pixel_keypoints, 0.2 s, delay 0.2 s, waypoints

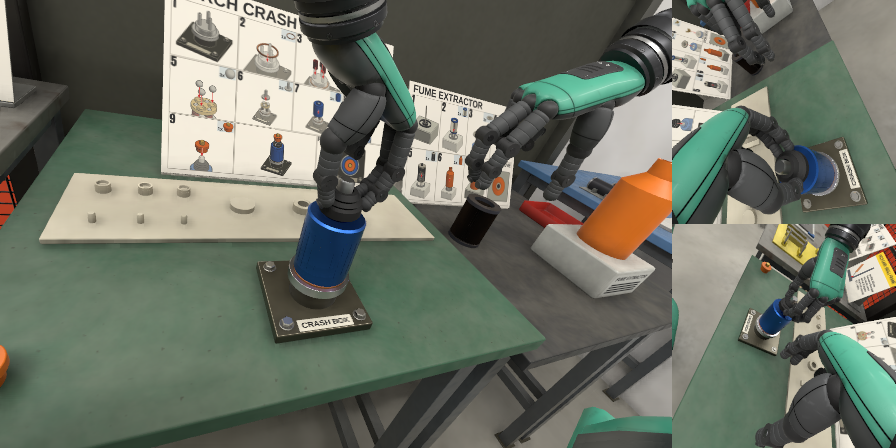R 204 -46 357, -27 82 51, -95 -14 -27, 85, tips 15 -4 125, 24 97 126, 6 97 125, -10 41 66, -21 39 59. L 10 -29 305, -34 82 45, -75 5 -66, 32, tips 16 -23 124, 24 -69 125, 6 -70 125, -10 -43 55, -22 -42 51. Base. Head -42 14. Camera 271, 27 -82 -51

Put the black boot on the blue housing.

R753266498t500500500i500499500m500500501l500500500 L562263507494458523522458490t501484496i499508498m500508497r500500500l500500500 B500500500
